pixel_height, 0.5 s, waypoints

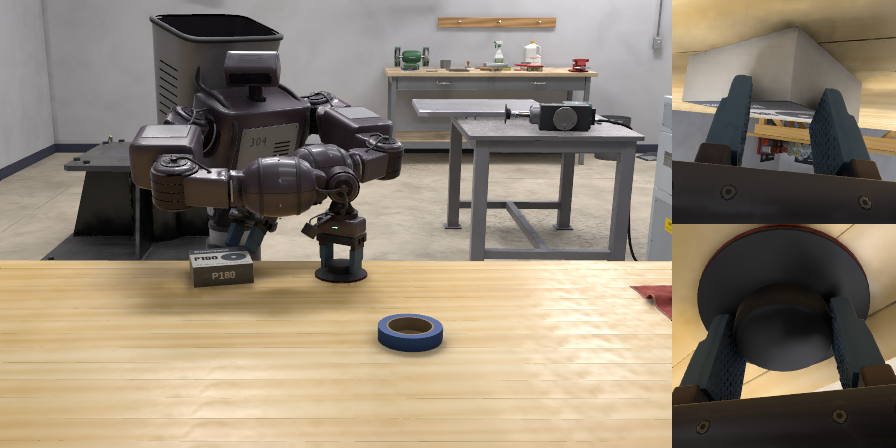R 12 527 1621, 0 100 0, -86 0 51, 59. L -208 500 1675, -34 76 -56, 85 0 -52, 42. Camera 553, 0 26 97, 100 0 0

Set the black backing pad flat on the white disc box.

R340238080501501500490 L241244050501500500498
